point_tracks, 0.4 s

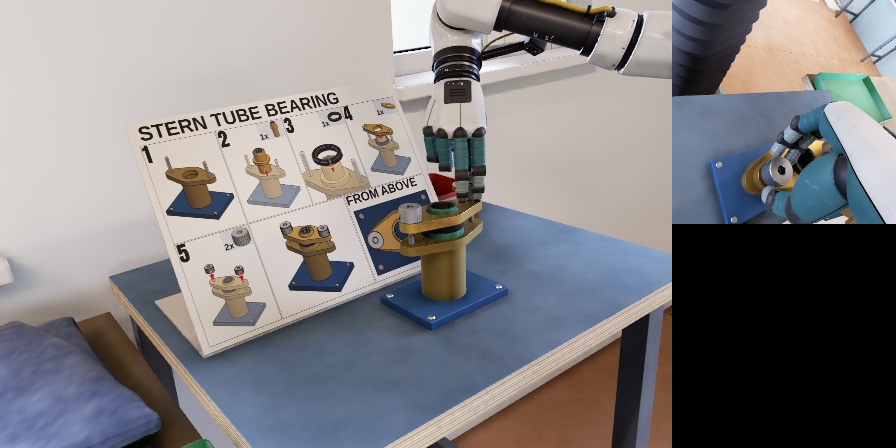R 174 -49 777, 9 94 34, -21 35 -91, 29, tips 15 24 124, 24 67 125, 6 68 126, -10 43 56, -22 42 51. Base. Camera 383, -9 -93 -34
0: (467.3, 92.5, 0.736)
1: (468.3, 180.4, 0.799)
2: (468.2, 191.4, 0.755)
3: (0.015, 0.024, 0.124)
4: (0.024, 0.067, 0.125)
5: (0.006, 0.068, 0.126)
6: (-0.010, 0.043, 0.056)
7: (-0.022, 0.042, 0.051)
base: (0.000, 0.000, 0.000)

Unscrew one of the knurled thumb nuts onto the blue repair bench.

0: (467.2, 92.8, 0.737)
1: (468.5, 179.3, 0.805)
2: (468.3, 193.1, 0.750)
3: (0.015, 0.019, 0.124)
4: (0.024, 0.076, 0.125)
5: (0.006, 0.075, 0.126)
6: (-0.010, 0.041, 0.063)
7: (-0.022, 0.040, 0.058)
